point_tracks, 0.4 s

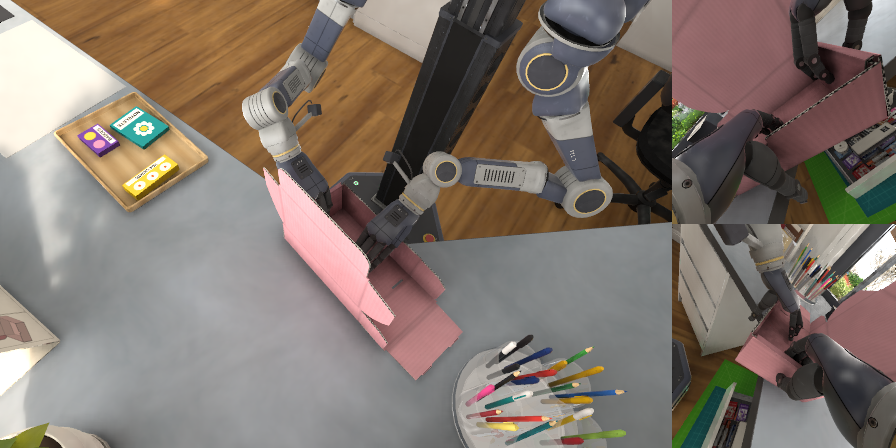R -51 -39 904, -1 60 80, 68 59 -43, 12, tips 15 44 122, 21 71 125, 4 71 125, -12 71 121, -28 70 109. L 73 55 914, -27 62 73, 67 -42 61, 96, tips 15 12 123, 21 -106 124, 5 -106 125, -12 -106 121, -28 -103 103. Base. Camera 1554, 11 -51 -86
0: (310.5, 167.3, 0.808)
1: (307.7, 201.2, 0.911)
2: (317.1, 209.4, 0.897)
3: (0.015, 0.044, 0.122)
4: (0.021, 0.071, 0.125)
5: (0.004, 0.071, 0.125)
6: (-0.012, 0.071, 0.121)
7: (-0.028, 0.070, 0.109)
10: (387.0, 213.3, 0.826)
11: (382.8, 235.9, 0.949)
12: (350.9, 259.7, 0.879)
13: (0.015, 0.012, 0.123)
14: (0.021, -0.106, 0.124)
15: (0.005, -0.106, 0.125)
16: (-0.012, -0.106, 0.121)
17: (-0.028, -0.103, 0.103)
base: (0.000, 0.000, 0.000)

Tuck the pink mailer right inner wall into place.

0: (305.0, 163.3, 0.814)
1: (308.2, 202.3, 0.909)
2: (314.1, 206.9, 0.899)
3: (0.017, 0.063, 0.113)
4: (0.020, 0.057, 0.121)
5: (0.004, 0.063, 0.123)
6: (-0.012, 0.066, 0.120)
7: (-0.027, 0.068, 0.109)
10: (385.6, 216.2, 0.832)
11: (382.4, 237.5, 0.954)
12: (352.2, 260.8, 0.891)
13: (0.016, 0.012, 0.123)
15: (0.004, -0.093, 0.127)
17: (-0.028, -0.104, 0.103)
